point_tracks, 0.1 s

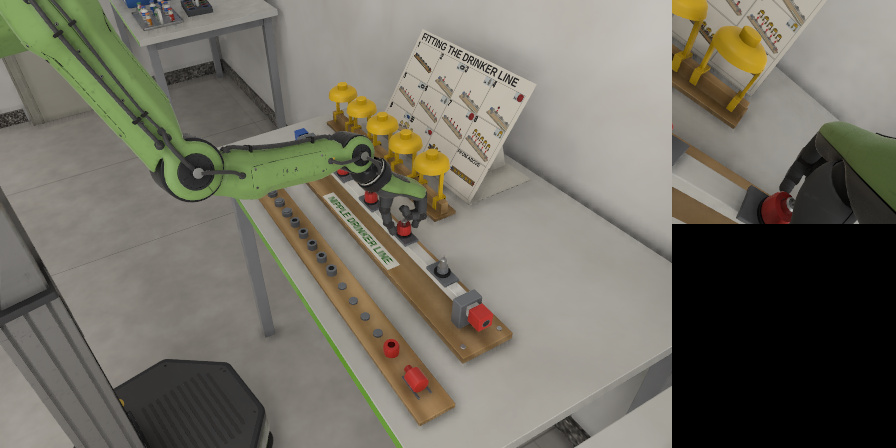R 136 2 1072, 11 84 54, 93 -28 25, 20, tips 15 22 124, 15 71 125, 6 43 74, -10 40 66. Base. Camera 786, -7 -77 -63
0: (400.6, 170.7, 1.008)
1: (394.2, 226.9, 1.067)
2: (412.0, 221.4, 1.077)
3: (0.015, 0.022, 0.124)
4: (0.015, 0.071, 0.125)
5: (0.006, 0.043, 0.074)
6: (-0.010, 0.040, 0.066)
base: (0.000, 0.000, 0.000)

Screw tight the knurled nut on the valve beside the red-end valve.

0: (396.3, 169.4, 1.015)
1: (394.7, 227.7, 1.065)
2: (411.1, 220.7, 1.079)
3: (0.015, 0.023, 0.124)
4: (0.015, 0.070, 0.125)
5: (0.006, 0.043, 0.075)
6: (-0.010, 0.040, 0.065)
